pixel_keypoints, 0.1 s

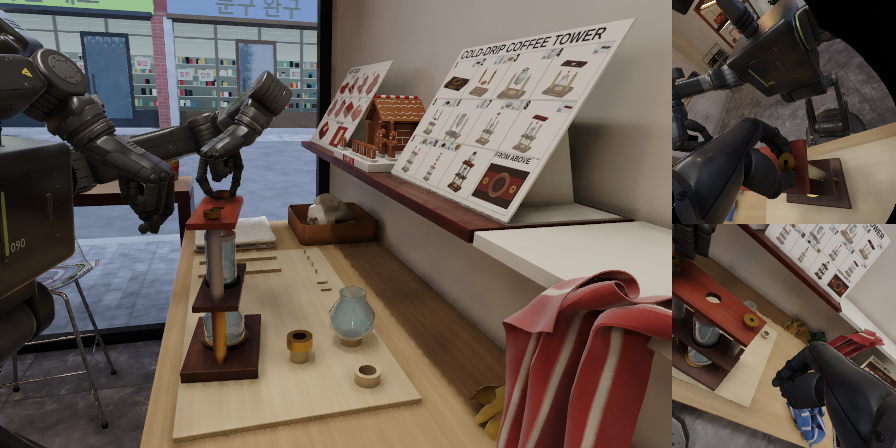R -272 4 658, -2 96 27, 99 -3 16, 0, tips 15 52 119, 24 48 125, 5 39 118, -10 43 56, -22 41 51. L -235 -67 921, -2 96 27, 85 -12 50, 23, tips 14 -26 124, 23 -64 125, 6 -63 125, -10 -43 56, -22 -41 51. Base. Camera 1281, 2 -96 -27

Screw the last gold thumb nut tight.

R307380501t506526482i493481490m500494496r500500500l500500500 L383362501392449497378451506t502491498i499507498m501504498r500500500l501500500 B500500500
